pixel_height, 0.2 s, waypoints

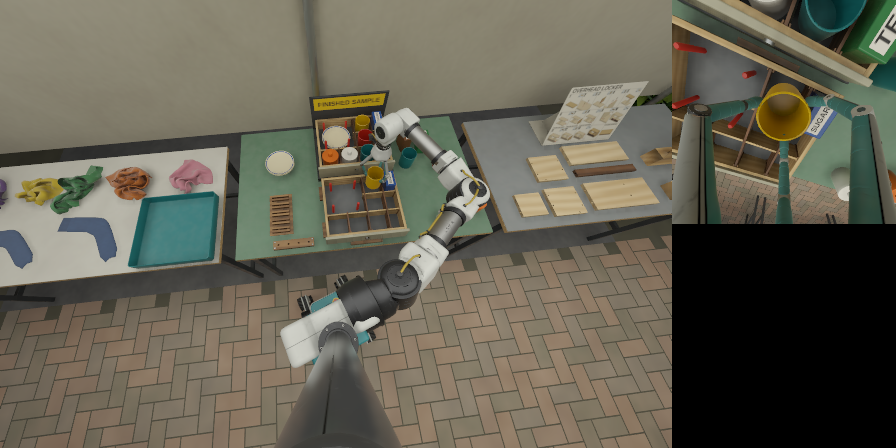R 185 918 608, 0 100 0, 100 0 0, 72, tips 0 -42 199, 37 21 199, -37 22 199. Base. Camera 1081, 0 93 36, 100 0 0

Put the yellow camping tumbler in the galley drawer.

R373176138500500500485t500519497i476485494m524483494 B500500500
